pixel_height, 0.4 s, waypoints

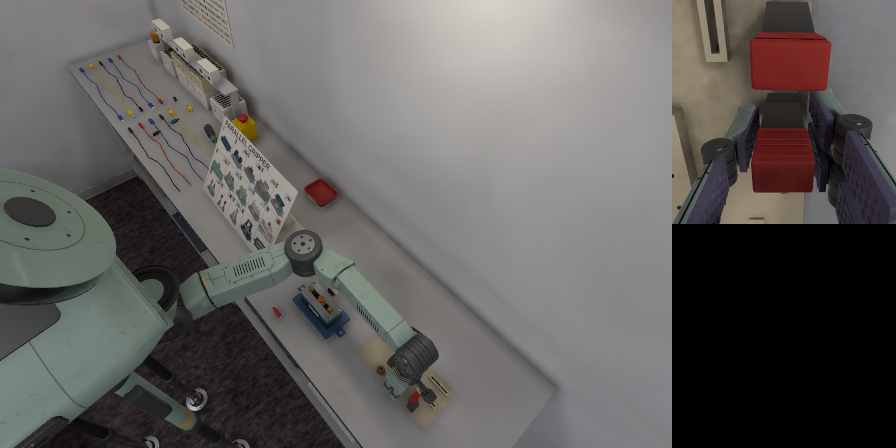R 195 1059 258, 0 100 0, -77 0 -64, 34. Base. Camera 1094, 2 81 59, 100 -3 0

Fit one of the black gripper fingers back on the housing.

R397384034500500500466 B500500500
